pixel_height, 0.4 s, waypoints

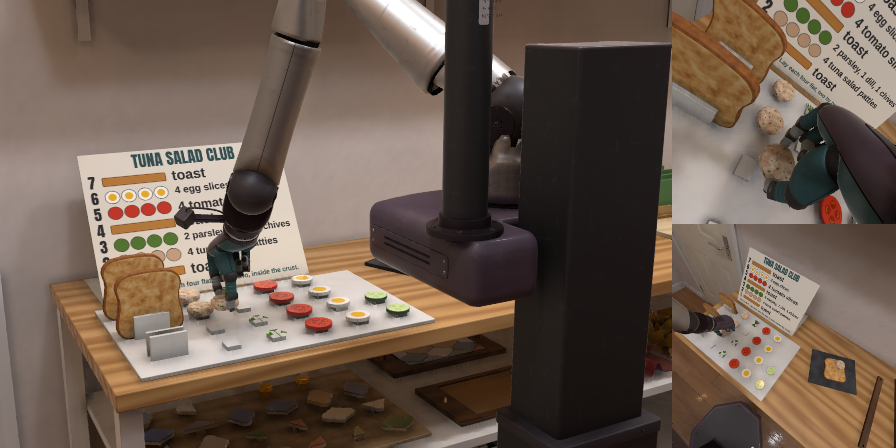R -194 468 1359, 0 100 0, -44 0 90, 26, tips 15 17 124, 15 73 125, 7 44 66, -10 40 59, -21 40 53. Base. Camera 529, 0 24 97, 100 1 0

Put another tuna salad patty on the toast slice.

R270274072500509500485t501518497i502482496m500501497r500501498l500501498 B500500500
